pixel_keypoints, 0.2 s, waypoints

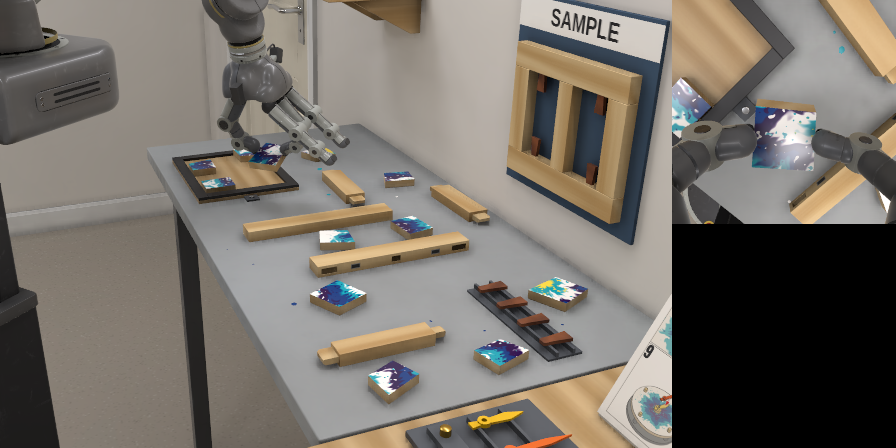R -113 -126 1381, 15 82 56, 91 11 -40, 40, tips 0 -32 159, 30 125 157, 0 31 161, -30 127 155. Base. Camera 1355, 0 -92 -40

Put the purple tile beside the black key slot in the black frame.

R405290524404386514429385525t500506498i500500500m500491497r500501499 B500500500
